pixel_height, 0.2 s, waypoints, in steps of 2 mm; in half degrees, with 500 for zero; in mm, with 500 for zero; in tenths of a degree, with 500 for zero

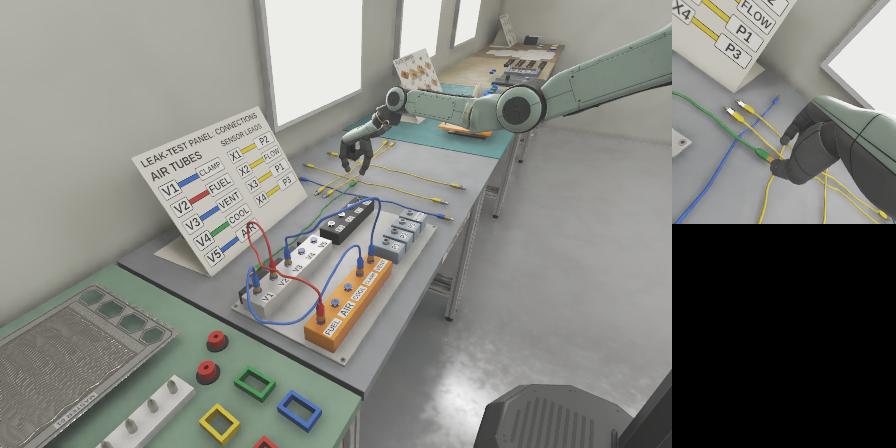R 53 503 1099, -4 100 2, -89 -4 46, 16, tips 19 31 149, 21 81 150, 8 52 89, -13 48 79. Base. Camera 1410, -1 55 84, 100 2 0

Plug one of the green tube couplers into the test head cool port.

R355173446500501500499t500501500i500500500m500500500r500500500
